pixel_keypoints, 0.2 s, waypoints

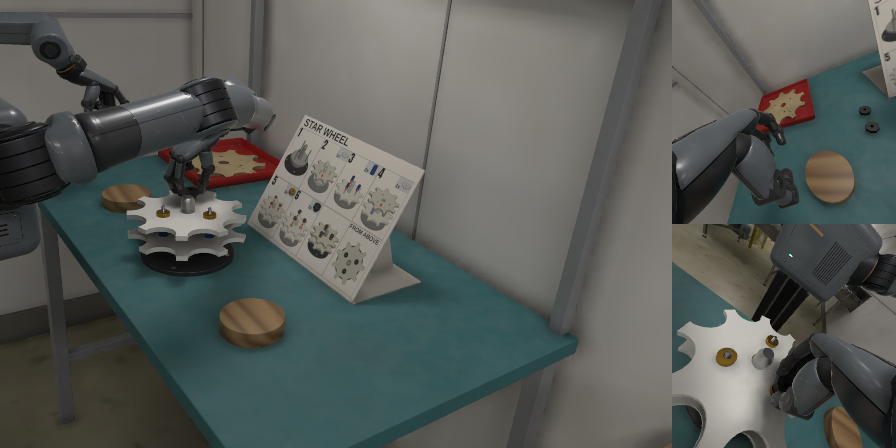R -316 -75 1427, -8 91 40, -83 16 -54, 22, tips 15 27 123, 25 63 124, 6 69 124, -13 42 57. L -554 -247 1573, 3 94 35, -53 31 -79, 21, tips 17 -21 107, 26 -72 109, 6 -44 75, -13 -41 66. Base. Camera 1539, 9 -91 -41

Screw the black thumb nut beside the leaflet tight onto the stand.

R355369502362446497349447507t508524492i499491497m500485495r500499501 L263271501263349499279344503t500501500i500499500m500500500r500500499 B500500500
